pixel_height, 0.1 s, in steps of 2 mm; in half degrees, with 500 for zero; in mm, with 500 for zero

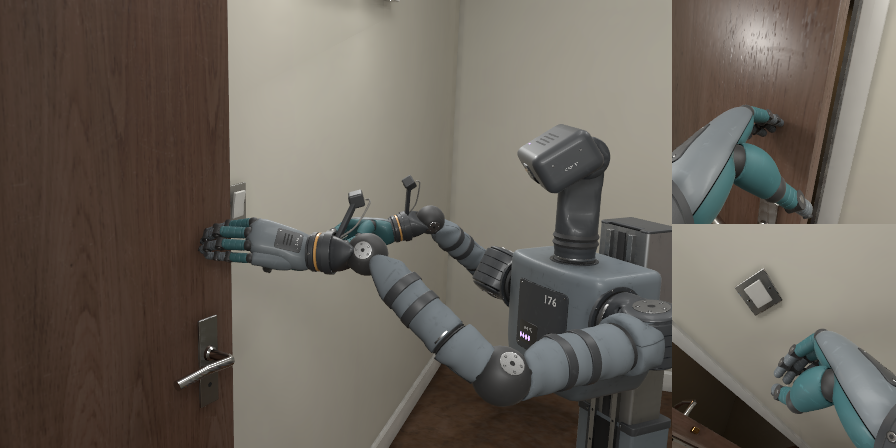R 1 348 1474, -67 36 -65, -71 -7 70, 6, tips 15 36 124, 21 58 125, 4 57 126, -12 58 122, -28 60 109. L -151 275 1124, -64 45 62, 75 54 38, 96, tips 15 12 123, 21 -106 124, 4 -106 125, -13 -107 122, -28 -104 102. Camera 1463, 0 20 98, 100 -1 0

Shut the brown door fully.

R318257548502495507501t500499500i500500500m500499500r500500500l500500500 L221249592497502505500t500500500i499500500m500500500
